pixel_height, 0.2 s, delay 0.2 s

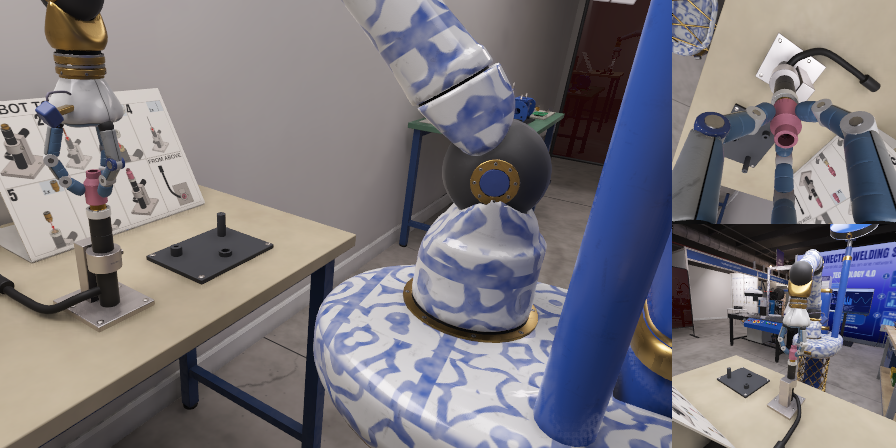R -328 241 670, 0 100 0, -86 0 50, 24, tips 0 -18 147, 18 10 146, -19 11 147. Camera 450, 3 38 92, 100 -7 0

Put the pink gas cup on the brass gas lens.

R095186205500500500485t500509496i492495496m510494496
